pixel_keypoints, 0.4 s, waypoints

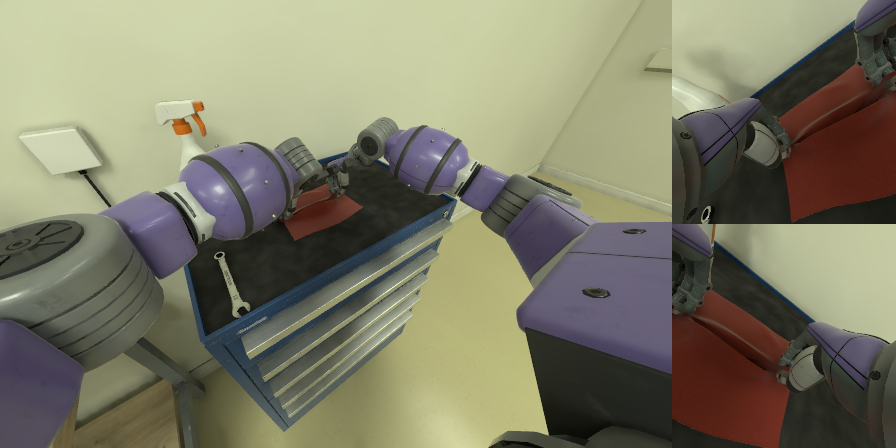R 6 -87 656, -3 74 68, -62 -54 56, 0, tips 16 44 121, 21 57 124, 4 57 124, -12 56 122. L -127 -19 576, -4 73 68, 62 55 -56, 0, tips 16 -47 120, 21 -58 124, 4 -58 124, -13 -58 122. Camera 372, 0 -76 -65

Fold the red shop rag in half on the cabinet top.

R503388482t501509497i500490497m500497499r500498500 L443416479451484481447478482t501492497i499507498m500503499r500503500
